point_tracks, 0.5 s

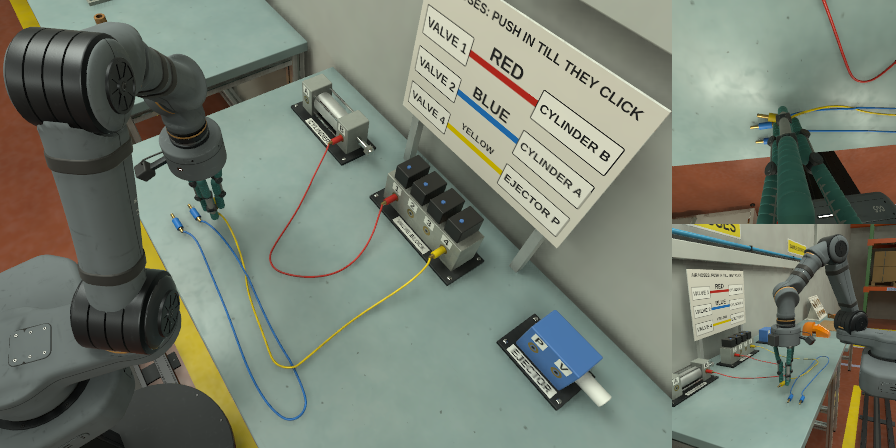R -244 -34 905, -3 56 83, 96 25 -14, 17. Base. Camera 787, 3 -56 -83
0: (199.2, 165.8, 0.806)
1: (203.8, 203.9, 0.907)
2: (220.9, 208.4, 0.903)
base: (0.000, 0.000, 0.000)

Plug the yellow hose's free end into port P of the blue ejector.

0: (226.0, 189.5, 0.750)
1: (242.0, 220.8, 0.860)
2: (254.3, 226.4, 0.850)
